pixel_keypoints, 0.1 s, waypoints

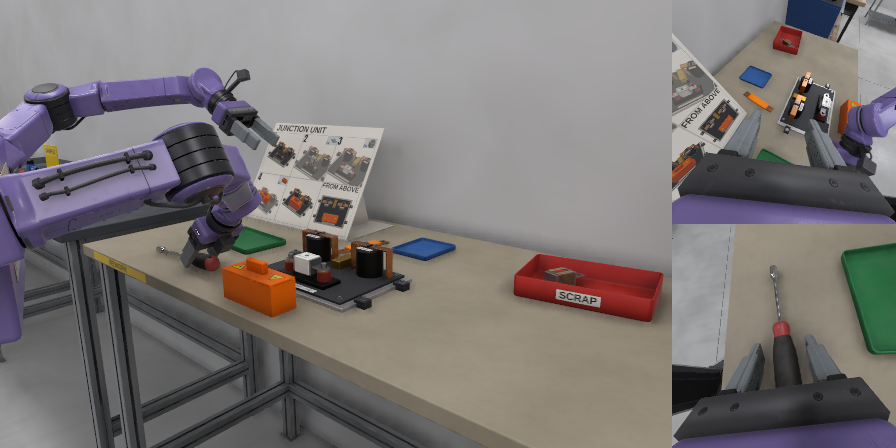R -294 68 1185, -50 58 64, 68 -20 71, 58. L -165 -191 1253, 73 64 -25, -50 23 -84, 62. Base. Camera 381, -2 -97 -25

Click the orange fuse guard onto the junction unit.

R387479485350534485382522486 L392328500416377500438371499 B500500500
